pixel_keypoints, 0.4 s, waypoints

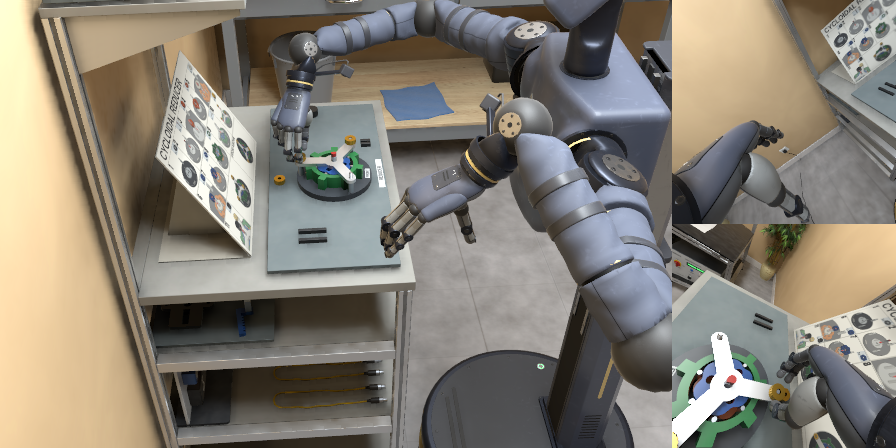R -80 -163 1679, 3 76 64, -31 62 -72, 33, tips 15 23 124, 24 71 125, 6 71 125, -10 41 65, -22 39 59. L 135 20 1083, 2 76 65, 100 -3 1, 96, tips 15 12 123, 21 -106 124, 4 -106 125, -13 -107 122, -28 -104 102. Base. Camera 1053, -2 -76 -65

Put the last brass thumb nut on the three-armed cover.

R439321494448380496438402493t500500500i501499499m500500500r500499501l500500500 L597419500 B500500500
